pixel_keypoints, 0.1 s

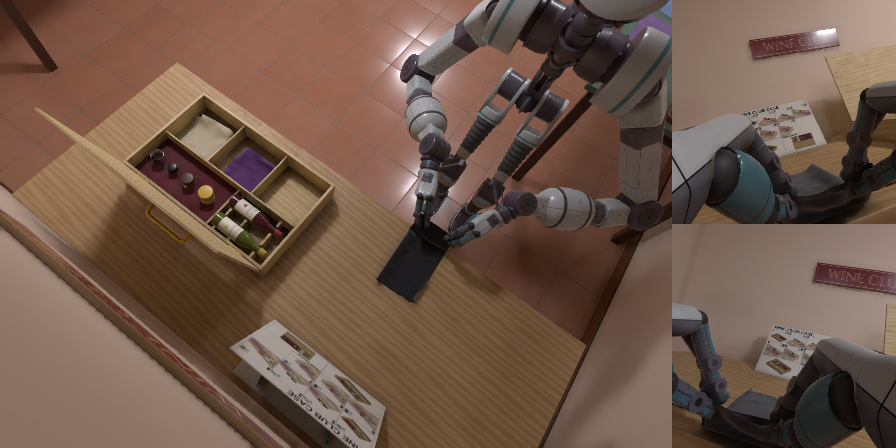R 298 -11 1473, -4 92 38, -43 33 -84, 0, tips 20 46 154, 31 63 155, 6 62 154. L 382 48 1453, -73 44 53, 42 -32 85, 0, tips 21 -47 154, 30 -64 155, 6 -60 155. Base. Camera 2197, 8 -40 -91

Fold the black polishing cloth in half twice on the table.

R589445483588491494584497489t503517495i499489497m500497499 L644499482614519490612523491t501483495i499509496m500504498 B500500500
